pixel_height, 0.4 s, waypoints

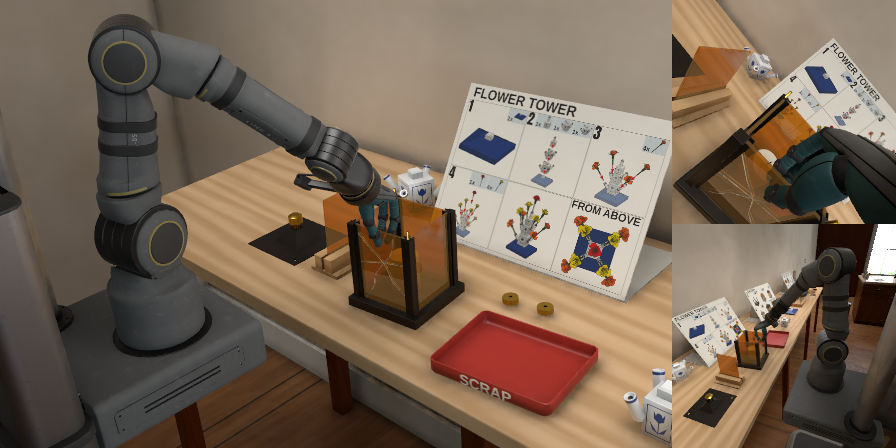R 10 647 1215, 1 100 0, 66 0 75, 1, tips 13 31 105, 21 45 105, 5 45 106. Base. Camera 793, -4 45 89, 100 10 0

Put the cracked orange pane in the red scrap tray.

R375143308500500500499t503527487i495484493m499490493 B500500500
